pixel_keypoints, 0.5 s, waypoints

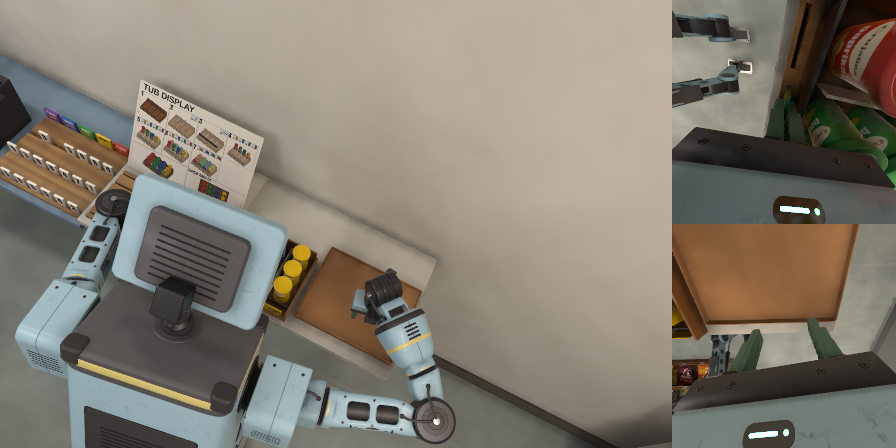R 86 257 1421, -14 48 87, 96 28 0, 63. L -324 179 1526, -15 48 86, 43 -76 50, 3. Base. Camera 2335, 14 -48 -86

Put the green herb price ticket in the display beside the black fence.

R539615500 L388564501394581503387597498 B500500500
